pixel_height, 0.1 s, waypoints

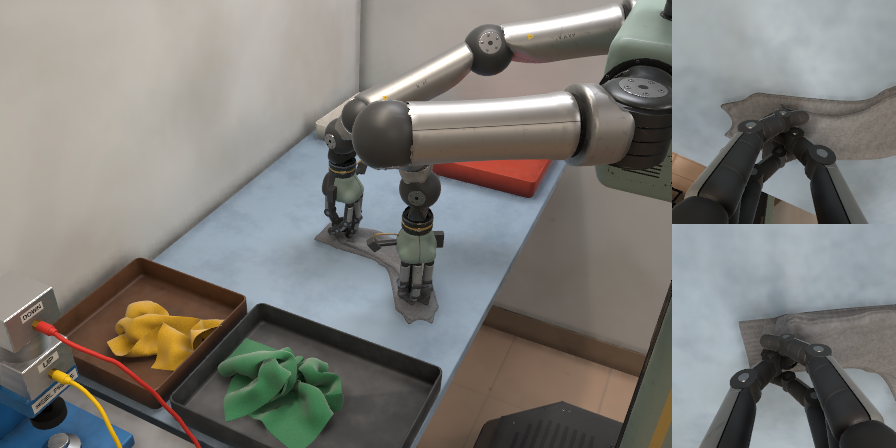R 14 904 1310, 0 100 0, 88 0 -47, 0, tips 0 5 141, 23 -15 138, 0 17 152, -23 -16 138. L 155 904 1098, 0 100 0, -7 0 100, 0, tips 0 -7 141, 23 16 138, 0 -19 152, -23 16 138. Base. Camera 933, 0 56 83, 100 0 0

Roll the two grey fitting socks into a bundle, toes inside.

R341226028500500499501t500520484i500501501m500464483r500500500 L411285029500499500500t500481484i500500500m500534485r500500500 B500500500
